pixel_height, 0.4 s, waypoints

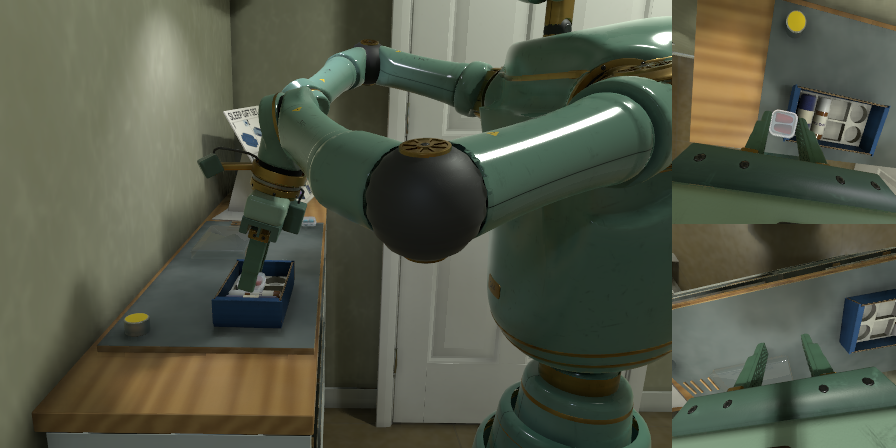R -86 258 972, -14 99 -5, 4 -5 -100, 48. L -109 257 675, -27 96 3, 4 -2 100, 34. Base. Camera 349, 0 26 96, 100 -1 0

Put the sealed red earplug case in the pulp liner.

R298207088504497502500 L260264093494500501497 B500500500
